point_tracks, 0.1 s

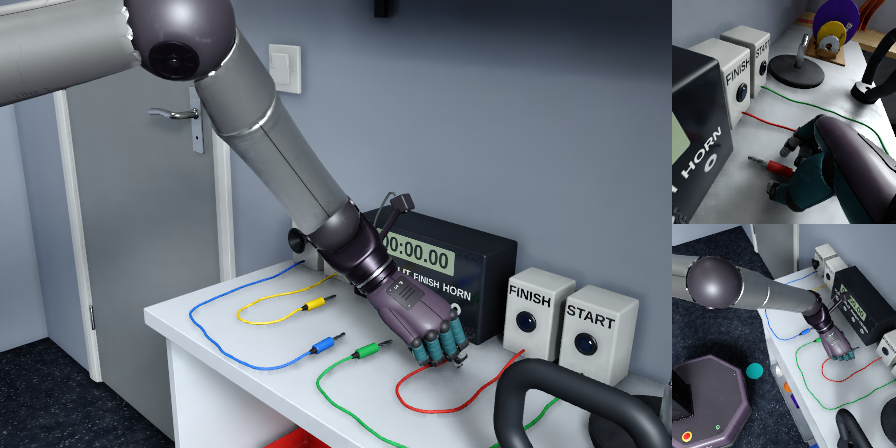R 143 173 906, 31 77 55, 67 24 -71, 20, tips 15 22 125, 15 71 126, 6 44 74, -10 40 66, -22 39 59. Camera 469, 0 -95 -32
0: (419.1, 287.4, 0.840)
1: (429.5, 345.9, 0.920)
2: (452.6, 356.8, 0.892)
3: (0.015, 0.022, 0.125)
4: (0.015, 0.071, 0.126)
5: (0.006, 0.044, 0.074)
6: (-0.010, 0.040, 0.066)
7: (-0.022, 0.039, 0.059)

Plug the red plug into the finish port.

0: (418.6, 287.8, 0.839)
1: (429.5, 346.5, 0.920)
2: (451.8, 357.1, 0.892)
3: (0.015, 0.025, 0.125)
4: (0.015, 0.068, 0.126)
6: (-0.010, 0.041, 0.066)
